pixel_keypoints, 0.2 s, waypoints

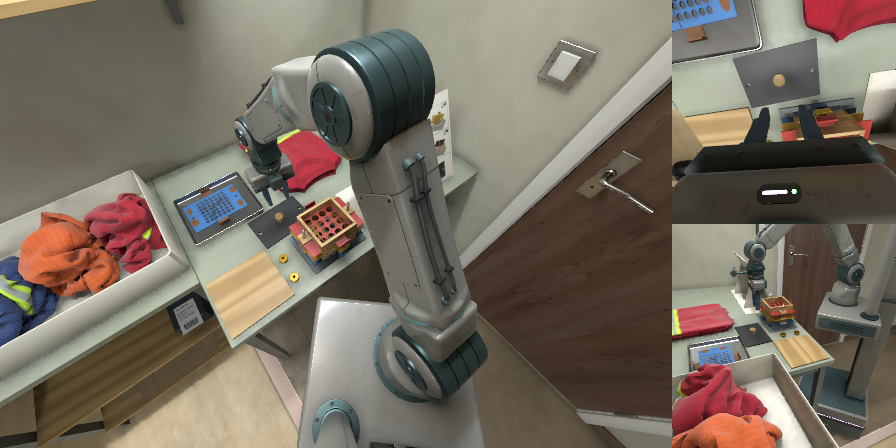R -166 -76 711, 0 55 84, 83 -46 30, 41. Base. Head 6 57. Camera 702, 0 -54 -84

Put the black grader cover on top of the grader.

R429420544430471538448457538 B500500500 E497500
